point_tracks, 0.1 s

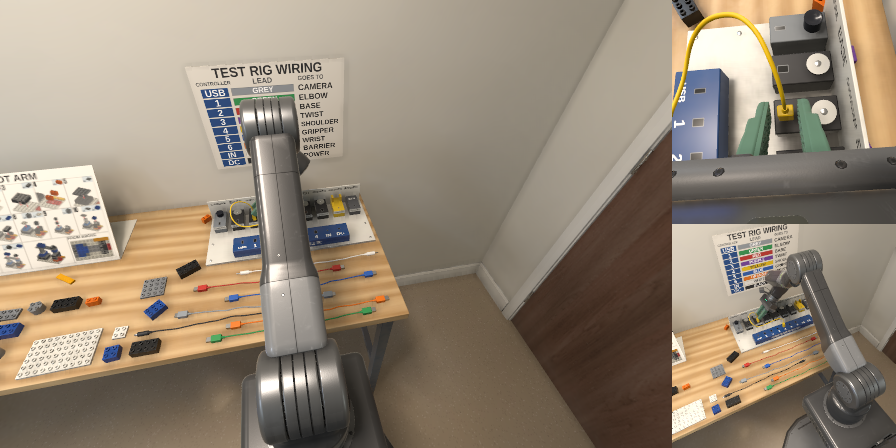R -275 -51 1011, -67 62 42, -19 -69 70, 25. Base. Head -12 44. Camera 755, 0 -72 -70
0: (274.9, 184.6, 0.961)
1: (254.4, 212.5, 0.995)
2: (254.4, 203.9, 1.027)
base: (0.000, 0.000, 0.000)
head: (-0.209, 0.769)

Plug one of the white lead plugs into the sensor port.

0: (273.3, 170.1, 0.922)
1: (252.4, 199.3, 0.958)
2: (252.4, 191.8, 0.986)
head: (-0.207, 0.767)
